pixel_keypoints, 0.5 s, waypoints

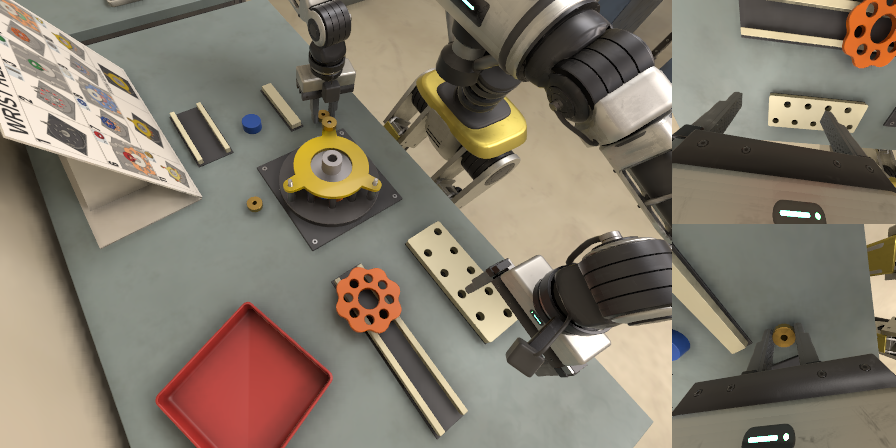R -29 -249 743, -8 45 89, 94 -26 22, 29. L 232 141 457, -8 45 89, -45 -81 37, 110. Base. Camera 566, 8 -45 -89

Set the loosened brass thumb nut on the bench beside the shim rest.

R489268501473340498499332503 L722619500 B500500500
